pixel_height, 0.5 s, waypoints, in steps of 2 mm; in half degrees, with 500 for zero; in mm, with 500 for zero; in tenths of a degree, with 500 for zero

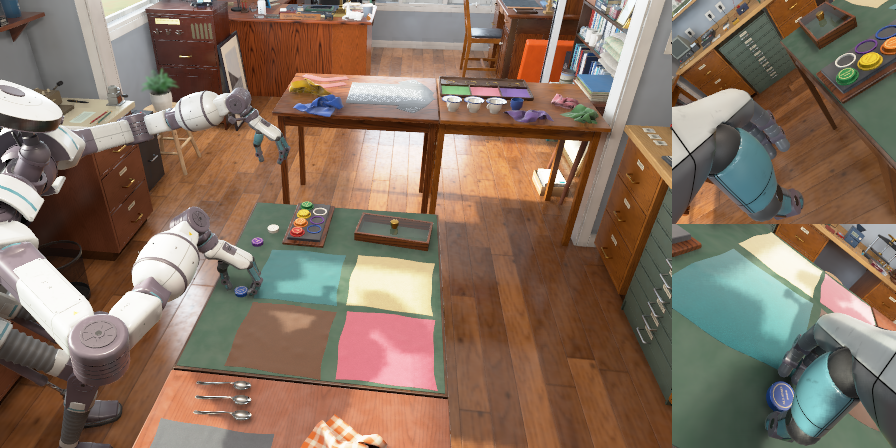R -288 1022 1221, 0 100 0, 99 0 -15, 50, tips 21 23 153, 30 93 154, 6 92 154. L -259 924 1884, 0 100 1, -99 0 15, 54, tips 22 -21 154, 30 -95 155, 6 -96 154. Base. Camera 1849, 0 55 84, 100 0 0

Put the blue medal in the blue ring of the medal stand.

R240286411501501500492t500506500i500497500m500496500 L270157462499500500501t500500500i500500500m500500500 B500500500
